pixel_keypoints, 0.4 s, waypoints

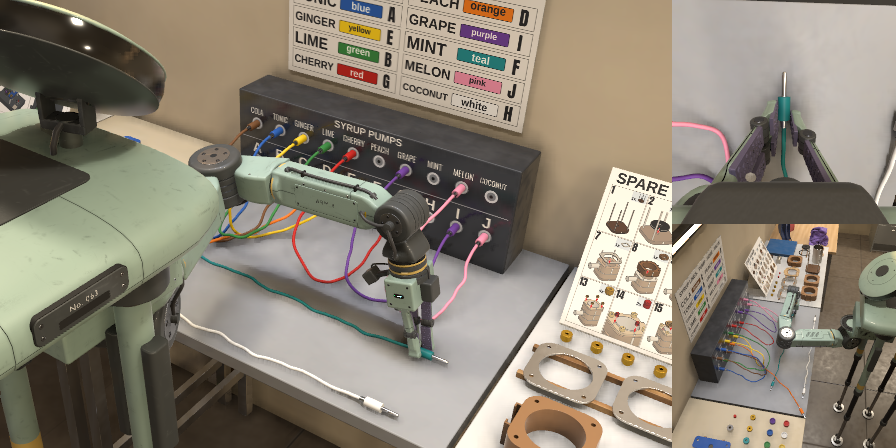R 141 207 1394, 15 89 42, -50 44 -75, 14. Base. Camera 923, 4 -85 -52

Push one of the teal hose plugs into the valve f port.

R574515467583601469582611476 B500500500
